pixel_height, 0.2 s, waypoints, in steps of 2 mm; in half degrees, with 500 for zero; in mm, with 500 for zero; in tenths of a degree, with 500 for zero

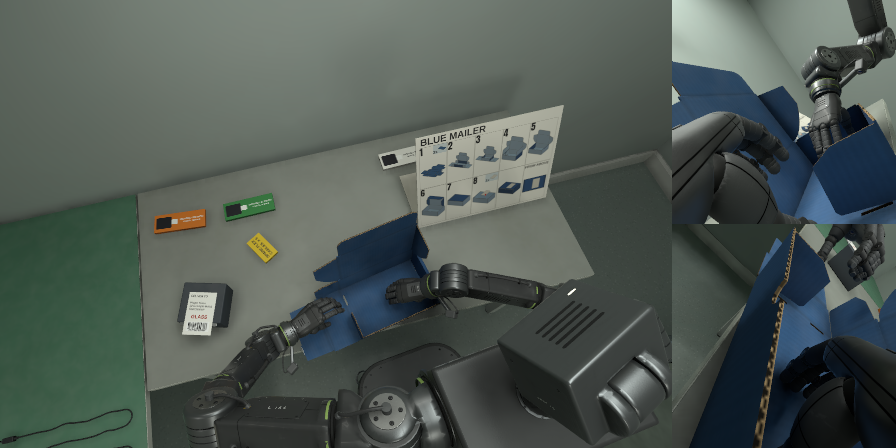R 158 1133 261, -2 99 10, -100 -1 -10, 65, tips 12 -1 104, 18 78 105, 4 77 105, -10 78 102, -23 78 91. L -40 1074 201, 64 71 28, -55 69 -48, 51, tips 13 -8 105, 18 -74 104, 4 -70 105, -11 -68 103, -23 -70 92. Base. Camera 1947, -3 92 40, 100 3 0

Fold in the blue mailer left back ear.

R403298404500500500498t500503500i500499500m500501500r500500500l500501499 L317311434479475466499t500501500i500503501r500498500l499498499 B500500500
